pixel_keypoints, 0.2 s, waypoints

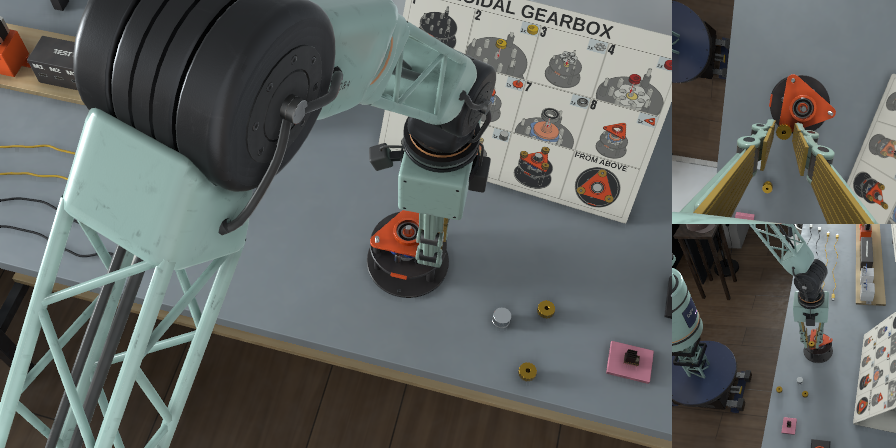R 138 25 1239, 6 51 86, 25 -84 49, 31. Camera 1204, -6 -51 -86

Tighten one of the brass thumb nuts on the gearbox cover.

R599457500599547499593502501
